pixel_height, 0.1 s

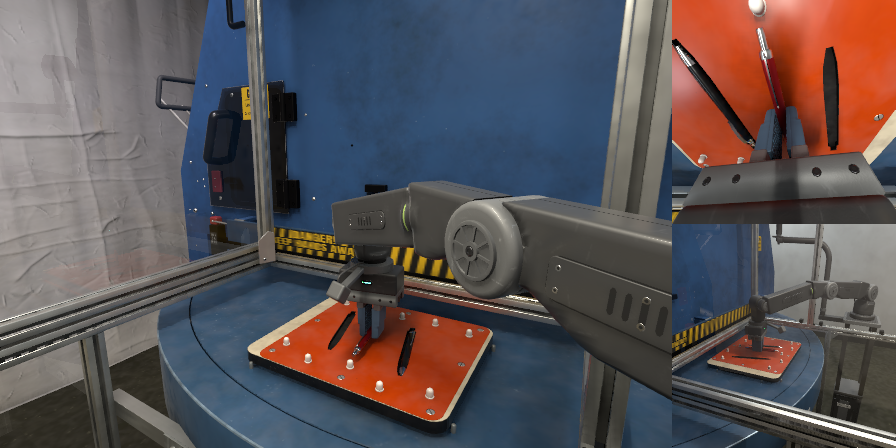R 56 303 611, 0 100 0, -92 0 40, 10. Camera 345, 0 20 98, 100 2 0

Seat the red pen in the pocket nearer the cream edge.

R371319054500506500497
